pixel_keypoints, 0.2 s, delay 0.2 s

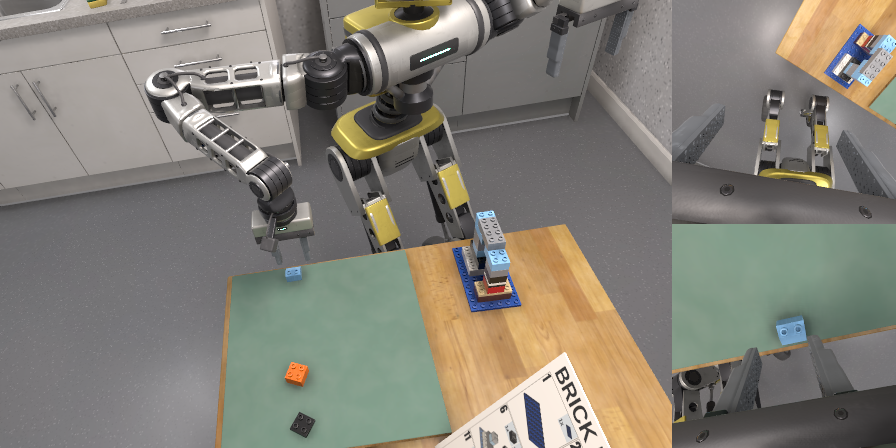R -88 64 985, 13 68 72, -99 16 2, 46. L 406 -274 794, 12 68 72, -91 36 -19, 110. Base. Camera 823, -13 -68 -72

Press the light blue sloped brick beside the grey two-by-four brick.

R441490511468546510437553510 L765141500 B500500500
